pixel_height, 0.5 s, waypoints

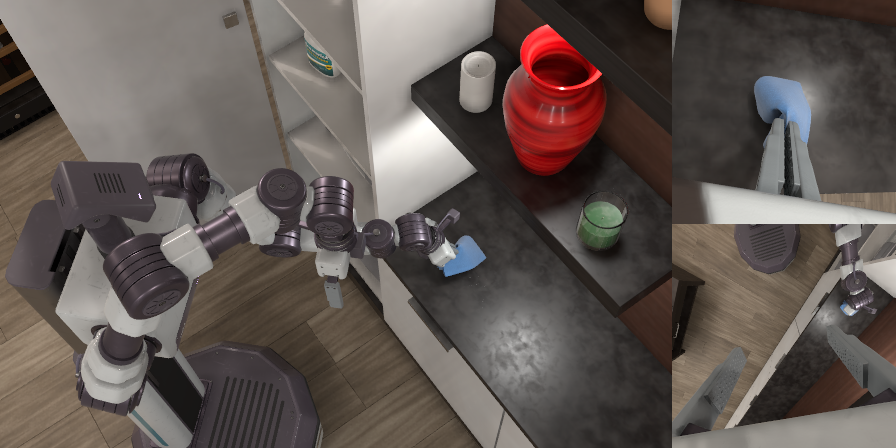R -113 1360 664, 0 100 0, 19 0 98, 104. L 117 1947 994, 46 87 21, 41 0 -91, 4. Camera 2037, -8 87 49, 100 9 0

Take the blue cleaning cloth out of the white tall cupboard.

R342271677500500500500 L456266058498505504496
